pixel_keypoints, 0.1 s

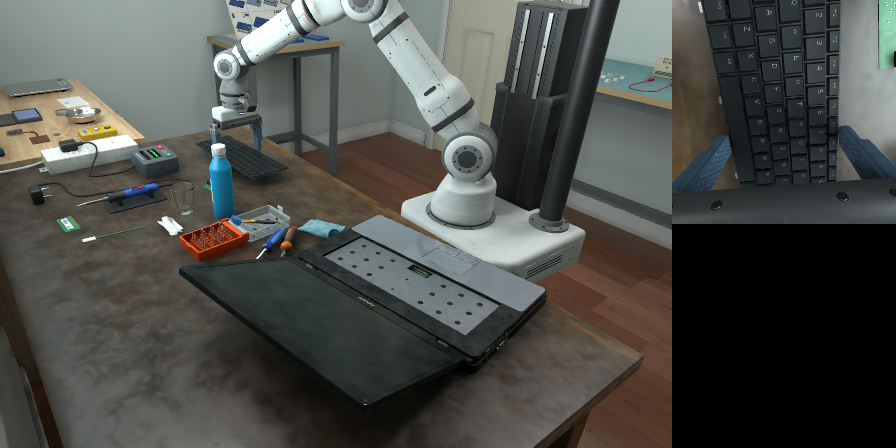R -257 -194 1368, -2 87 49, -76 31 -57, 107. Base. Camera 546, 2 -87 -49

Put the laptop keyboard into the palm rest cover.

R401320490424380489385395493 B500500500
